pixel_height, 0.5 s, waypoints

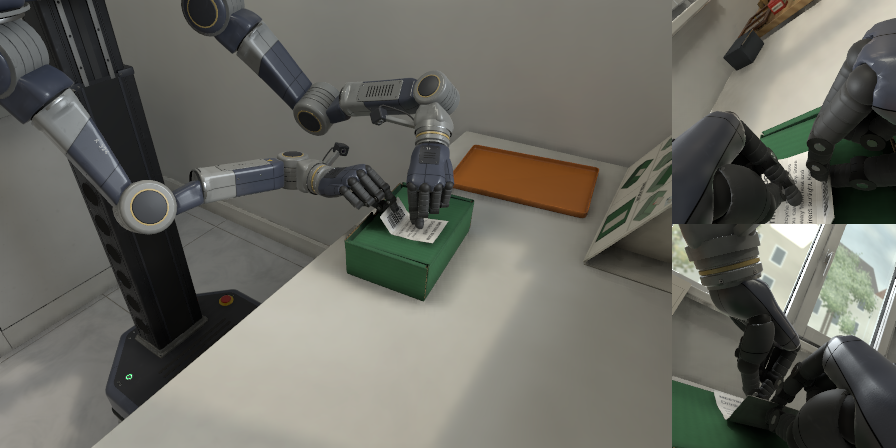R 78 469 715, 70 51 -49, 27 -83 -48, 0, tips 18 43 123, 20 53 124, 7 45 62, -10 43 56, -22 42 51. L 123 482 688, -5 98 -21, 20 21 96, 0, tips 9 -54 119, 19 -37 119, 7 -46 62, -10 -43 56, -22 -42 51. Base. Camera 565, -2 57 82, 100 4 0

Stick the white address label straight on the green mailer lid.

R388207099500500500500t506515493i500483492m500500500r500499500l501499500 L415224079500500500501t510479488i504515490m500501501r500500500l500500500 B500500500
